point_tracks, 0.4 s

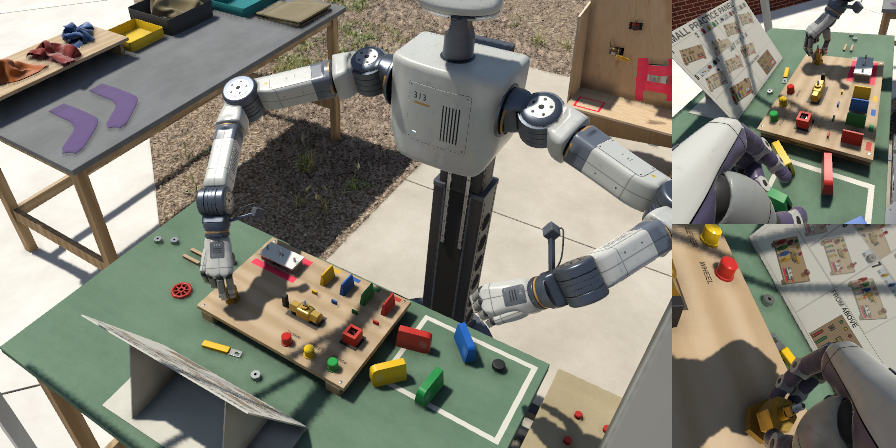R -263 160 1504, 2 75 66, 6 66 -75, 20, tips 13 29 124, 24 65 125, 6 63 124, -10 41 58, -21 40 52. L 301 157 1205, -3 34 94, 99 -9 6, 14, tips 15 -26 125, 15 -67 126, 7 -43 74, -10 -40 66, -21 -39 59. Base. Camera 2013, -3 -76 -65
0: (221.4, 252.7, 1.426)
1: (229.0, 281.8, 1.520)
2: (227.8, 293.8, 1.489)
3: (0.013, 0.029, 0.124)
4: (0.024, 0.065, 0.125)
5: (0.006, 0.063, 0.124)
6: (-0.010, 0.041, 0.058)
7: (-0.021, 0.040, 0.052)
10: (504.7, 288.0, 1.092)
11: (495.4, 301.6, 1.206)
12: (478.7, 303.1, 1.204)
13: (0.015, -0.026, 0.125)
14: (0.015, -0.067, 0.126)
15: (0.007, -0.043, 0.074)
16: (-0.010, -0.040, 0.066)
17: (-0.021, -0.039, 0.059)
base: (0.000, 0.000, 0.000)

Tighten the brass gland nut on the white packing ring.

0: (221.8, 252.8, 1.425)
1: (232.0, 284.6, 1.512)
2: (226.1, 291.3, 1.495)
3: (0.018, 0.043, 0.120)
4: (0.022, 0.057, 0.123)
5: (0.006, 0.060, 0.122)
6: (-0.010, 0.042, 0.056)
7: (-0.021, 0.042, 0.051)
10: (504.7, 288.0, 1.092)
11: (495.4, 301.6, 1.206)
12: (478.8, 303.2, 1.204)
15: (0.006, -0.043, 0.074)
17: (-0.022, -0.039, 0.059)
